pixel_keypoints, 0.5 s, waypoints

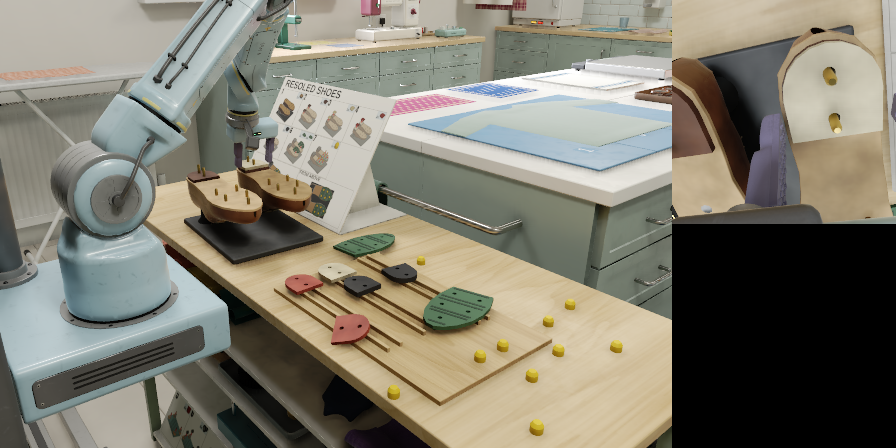R -206 -137 1334, -11 84 53, 83 -21 51, 62. Base. Camera 1258, -1 -93 -37

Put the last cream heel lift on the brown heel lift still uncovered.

R416305452395393451431384453 B500500500
